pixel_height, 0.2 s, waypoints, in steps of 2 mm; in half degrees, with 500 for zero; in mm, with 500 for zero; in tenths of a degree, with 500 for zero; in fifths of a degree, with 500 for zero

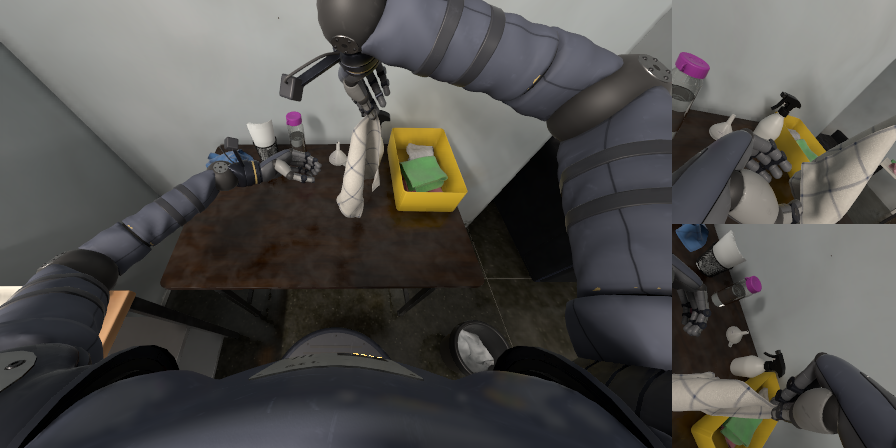R 69 255 429, 50 86 11, -31 5 95, 0, tips 15 43 126, 23 52 126, 4 48 126, -13 47 121, -28 49 109. L -61 431 440, 93 25 -27, -28 0 -96, 34, tips 15 -22 124, 21 -71 125, 4 -71 126, -13 -72 122, -28 -74 110. Base. Head 0 57. Camera 1300, 0 84 54, 100 0 0

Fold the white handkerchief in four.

R369111522t501519494i497489496m500495498r500500500l500500500 L312171435500500500501t500500500i500500500m500500500r500500500l501500499
